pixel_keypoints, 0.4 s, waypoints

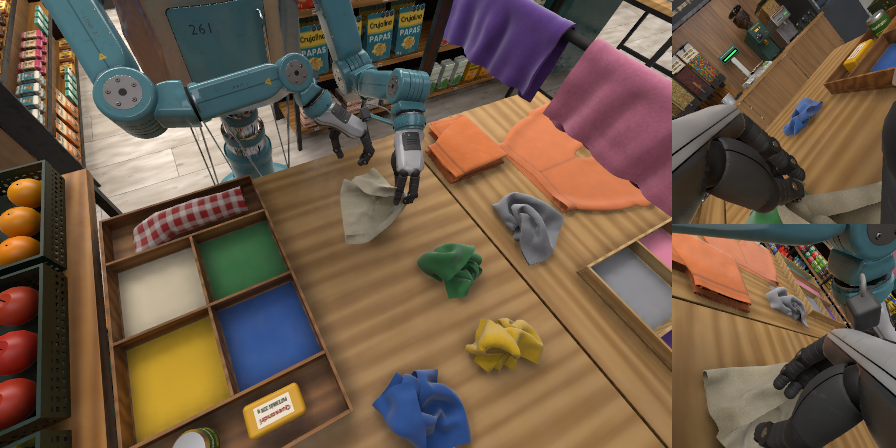R 36 -163 716, 8 57 82, 94 23 -25, 38, tips 15 20 125, 21 73 126, 4 73 125. L 136 -55 641, -1 79 61, -8 -61 79, 0, tips 15 -39 125, 23 -49 125, 3 -47 124. Base. Camera 1379, 4 -53 -85

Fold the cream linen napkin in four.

R506351462497409469516421468t500500500i500500500m500501500 L571380499t502480492i496515493m501504498 B500500500
